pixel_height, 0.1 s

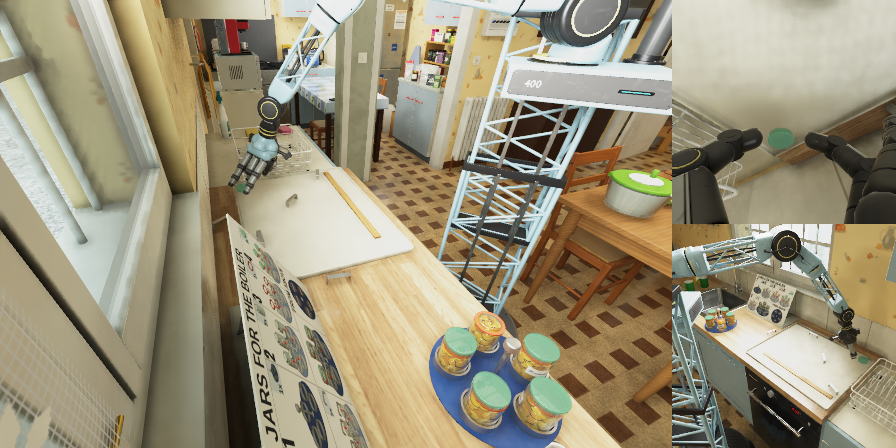R -283 513 1038, -30 95 7, -37 -4 -93, 52, tips 0 -39 162, 30 124 157, 0 36 163, -30 125 157. Camera 589, 1 57 82, 100 -2 0

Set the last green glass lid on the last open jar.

R248176066500503502501t500500500i500500500m500500500r500500500
